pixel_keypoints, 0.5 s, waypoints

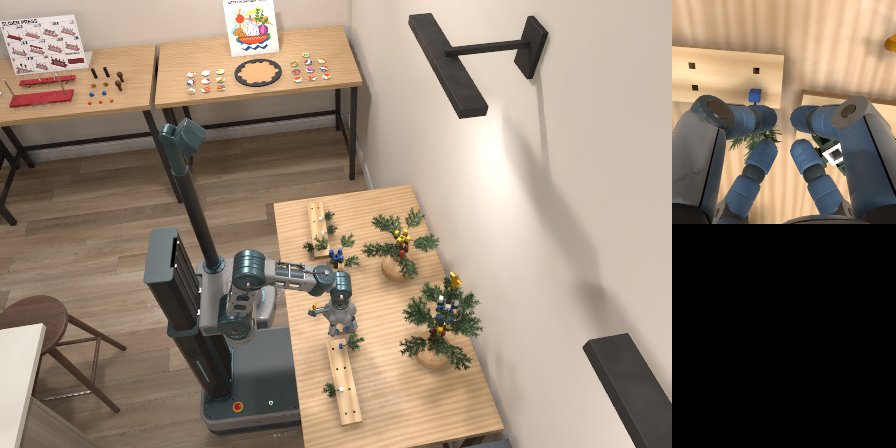R 13 359 1701, 0 63 77, 49 -67 55, 24, tips 0 -22 157, 21 0 158, 0 22 158, -22 0 157. Base. Camera 1665, -1 -63 -77

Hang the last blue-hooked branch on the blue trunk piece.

R503644497500674499506663495t500500500i500500500m500500500r500500500 B500500500
